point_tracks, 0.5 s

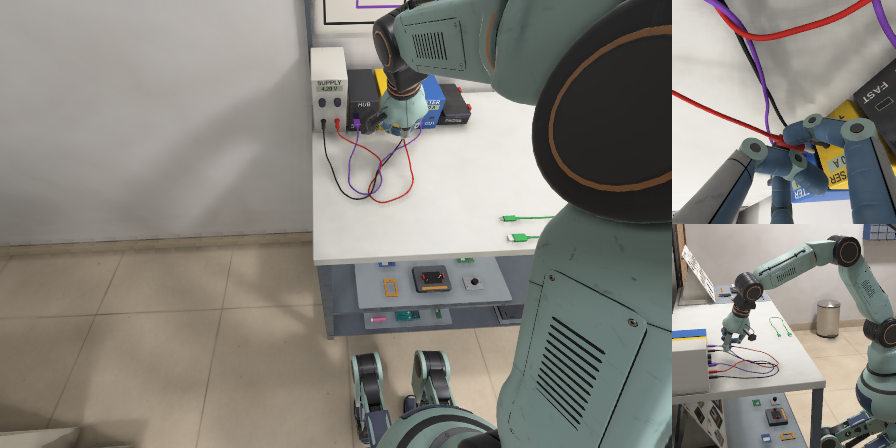R 157 -210 624, 22 26 94, -9 -95 29, 16, tips 0 28 100, 10 2 129, -10 2 129. Base. Camera 451, 0 -55 -84
0: (402.6, 98.0, 0.511)
1: (403.0, 140.5, 0.619)
2: (400.6, 127.3, 0.629)
3: (0.000, 0.028, 0.100)
4: (0.010, 0.002, 0.129)
5: (-0.010, 0.002, 0.129)
base: (0.000, 0.000, 0.000)

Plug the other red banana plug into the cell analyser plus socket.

0: (384.0, 100.1, 0.541)
1: (388.9, 137.0, 0.650)
2: (387.4, 129.6, 0.656)
4: (-0.004, 0.002, 0.119)
5: (0.004, 0.001, 0.120)
